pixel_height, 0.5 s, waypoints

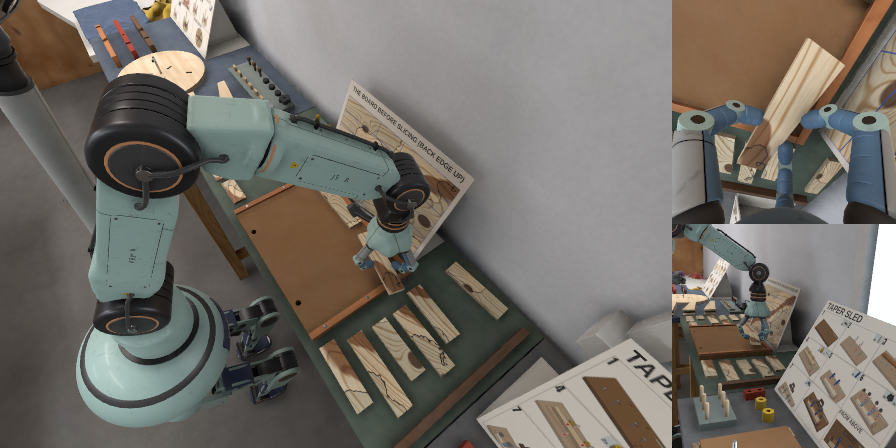R 103 642 316, 0 100 -6, 93 2 38, 42, tips 0 -32 133, 23 15 132, -23 15 132. Base. Camera 693, 0 84 54, 100 0 0

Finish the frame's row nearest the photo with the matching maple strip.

R372249035500476500485t500506498i500495499m500495499 B500500500
